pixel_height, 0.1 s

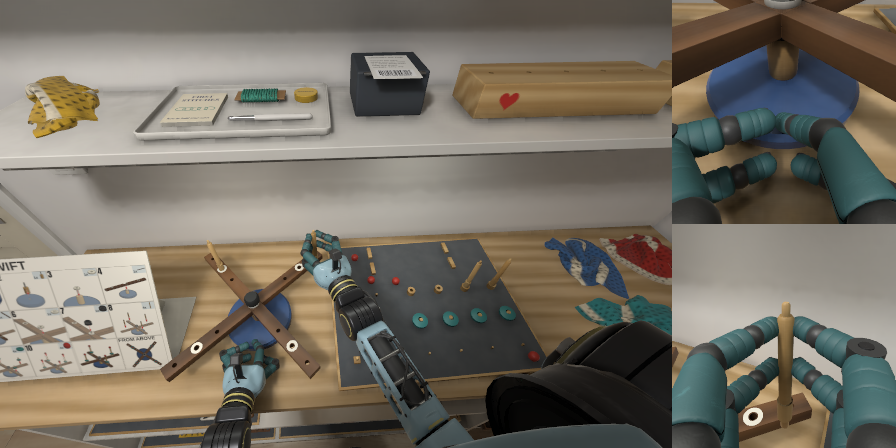R -54 519 444, -46 -1 89, 89 0 46, 5, tips 19 -9 130, 19 12 131, -19 11 130, -19 -10 130. L -199 691 261, -6 40 92, 100 0 6, 0, tips 1 0 132, 19 -13 105, -19 -13 106, -19 13 105. Base. Head -24 46. Camera 724, 0 72 70, 100 0 0

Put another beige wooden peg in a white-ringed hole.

R297242199499495500495t500519490i500469481m500472482r500528483 L253345030499500500500t498503499i500500500m500500500r500500500 B500500500
